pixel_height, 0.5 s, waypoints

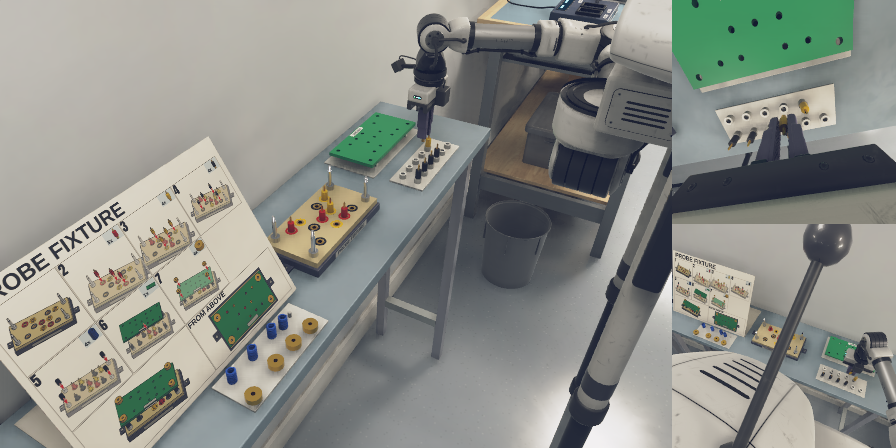R 192 642 1164, 0 100 0, 51 0 86, 12. Base. Camera 710, -1 61 79, 100 1 0

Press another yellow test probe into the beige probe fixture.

R404120121500500500489 B500500500
